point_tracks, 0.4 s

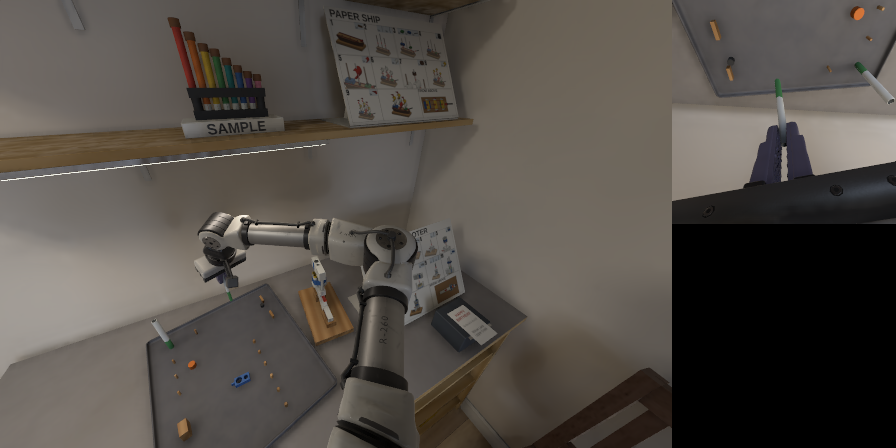R -326 154 647, -32 62 71, -65 40 -65, 8. Base. Head 0 31. Camera 691, 0 -85 -52
0: (220.4, 254.7, 0.562)
1: (226.7, 273.8, 0.656)
2: (217.4, 279.1, 0.638)
base: (0.000, 0.000, 0.000)
head: (-0.002, 0.548)

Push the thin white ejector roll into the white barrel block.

0: (257.2, 237.9, 0.565)
1: (260.9, 258.5, 0.663)
2: (252.4, 262.2, 0.649)
head: (0.001, 0.546)
